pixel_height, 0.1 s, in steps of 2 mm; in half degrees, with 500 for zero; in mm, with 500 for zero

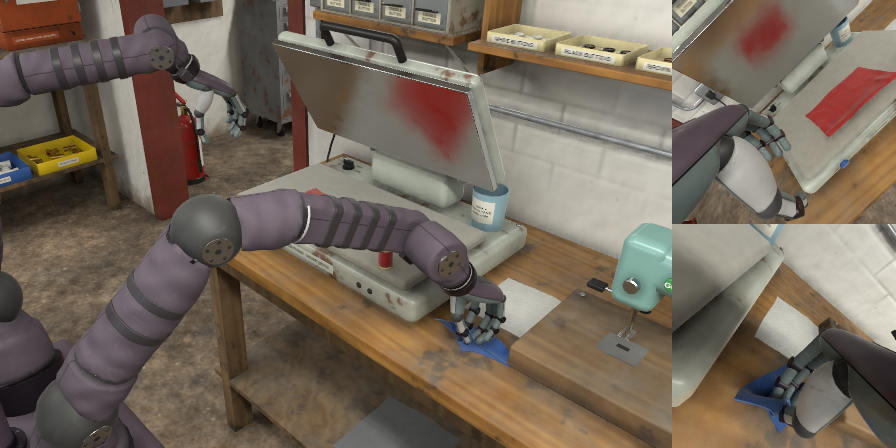R 244 725 885, 3 100 -2, 81 -1 59, 0, tips 3 29 137, 19 32 136, 3 43 139, -13 44 136, -28 45 121. L -255 481 1266, 1 100 0, -84 1 -55, 56, tips 15 -6 139, 21 -77 140, 4 -77 140, -13 -78 136, -27 -81 121. Camera 1498, 0 49 87, 100 0 0

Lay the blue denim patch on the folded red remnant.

R455329379502501504500t514525492i499494496m502490497r500499499l500500500 L220134508500500500501t500500500m500500500r500501500l500500500
